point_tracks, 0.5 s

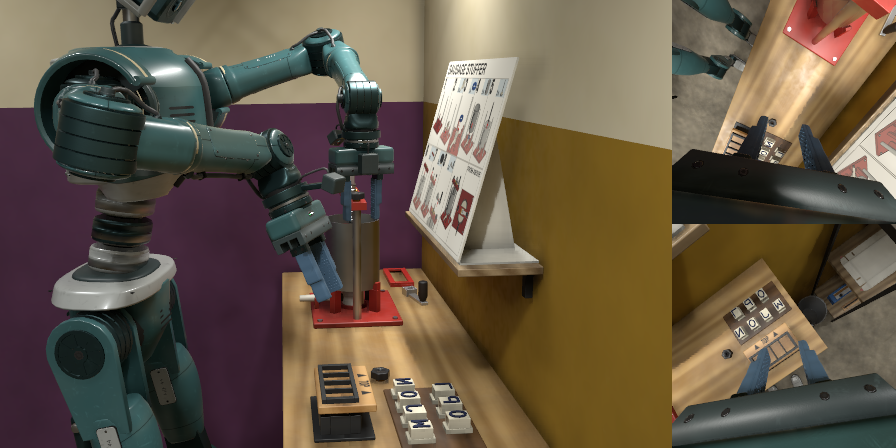R -12 91 1063, 41 91 5, -32 19 -93, 40. L 46 -20 1365, 1 98 20, 94 -8 33, 44. Base. Camera 1326, -1 -98 -20
0: (291.9, 210.1, 1.058)
1: (333.6, 280.9, 1.091)
2: (319.5, 292.4, 1.035)
10: (360.1, 146.8, 1.341)
11: (376.3, 210.9, 1.376)
12: (343.8, 213.4, 1.355)
base: (0.000, 0.000, 0.000)

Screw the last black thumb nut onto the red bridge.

0: (292.0, 210.0, 1.058)
1: (333.6, 280.8, 1.091)
2: (319.6, 292.3, 1.035)
10: (366.0, 190.6, 1.293)
11: (383.5, 256.1, 1.326)
12: (349.3, 259.0, 1.308)
